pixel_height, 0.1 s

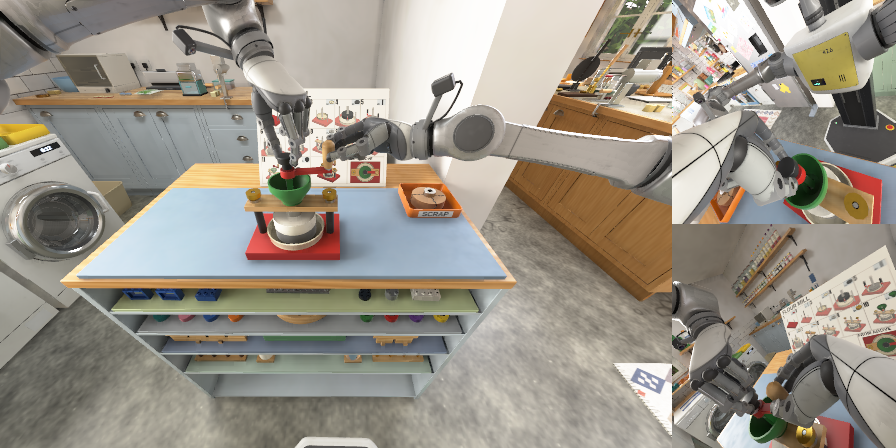R -8 162 414, -92 32 -21, -22 0 98, 17, tips 15 30 134, 26 63 135, 7 64 135, -12 46 60. L -92 162 394, 1 100 0, -76 1 65, 15, tips 15 -29 134, 16 -72 135, 7 -48 68, -12 -47 60. Camera 382, 0 63 77, 100 0 0

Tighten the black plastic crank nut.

R331150220500500500485t496525492i497485494m499492496r500500500 L285155219500500500485t500497499i501504499m500500501r501501501
